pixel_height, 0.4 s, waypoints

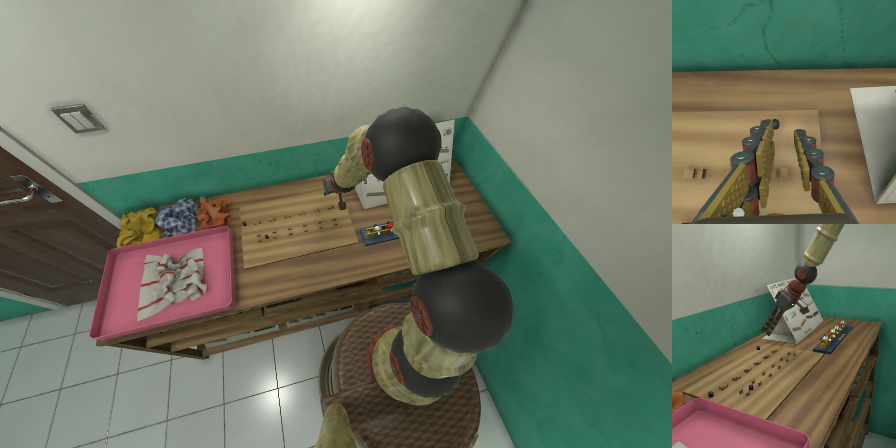R -17 826 676, -16 82 55, 96 0 28, 23. Base. Camera 933, 0 85 52, 100 0 0

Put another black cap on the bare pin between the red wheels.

R326186085525499507500 B500500500
